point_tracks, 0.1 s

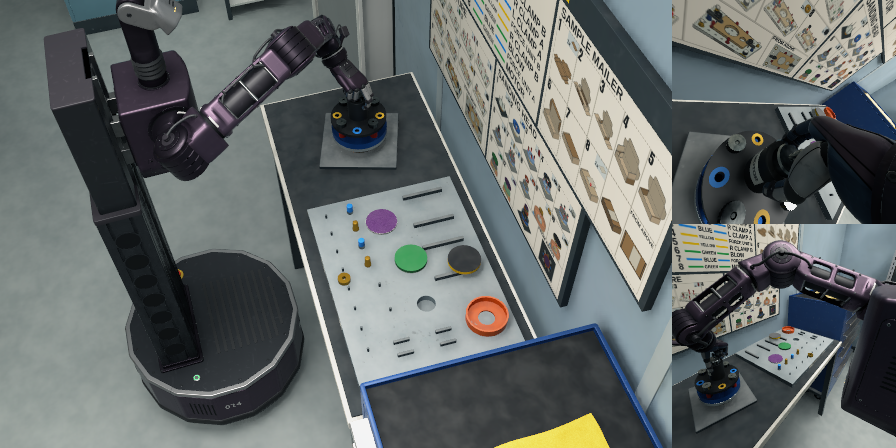R 53 -313 2063, 7 62 78, 75 49 -45, 45, tips 12 11 104, 20 68 105, 6 68 105, -9 36 47, -18 35 43. Base. Camera 1577, -7 -62 -78
0: (353.7, 61.8, 1.970)
1: (346.5, 93.3, 2.078)
2: (366.0, 104.1, 2.049)
3: (0.012, 0.011, 0.104)
4: (0.020, 0.068, 0.105)
5: (0.006, 0.068, 0.105)
6: (-0.009, 0.036, 0.047)
7: (-0.018, 0.035, 0.043)
base: (0.000, 0.000, 0.000)

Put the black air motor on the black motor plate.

0: (354.1, 62.1, 1.971)
1: (348.9, 94.7, 2.076)
2: (364.0, 103.1, 2.053)
3: (0.015, 0.026, 0.102)
4: (0.018, 0.060, 0.104)
5: (0.006, 0.061, 0.103)
6: (-0.009, 0.035, 0.047)
